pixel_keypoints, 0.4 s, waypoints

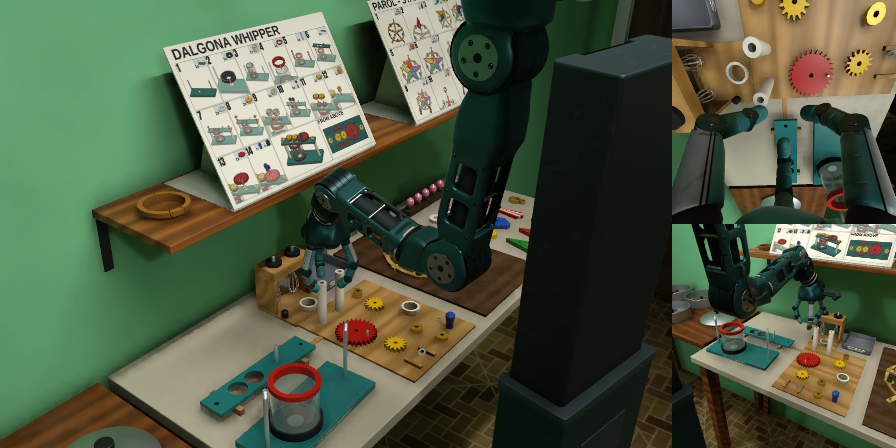R -21 114 1454, 0 89 46, 31 43 -84, 45, tips 0 -31 152, 27 15 152, -27 15 152. Base. Camera 1698, 0 -89 -45

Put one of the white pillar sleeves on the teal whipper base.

R485506529481569530490594527t500499501i500501501m500501501 B500500500
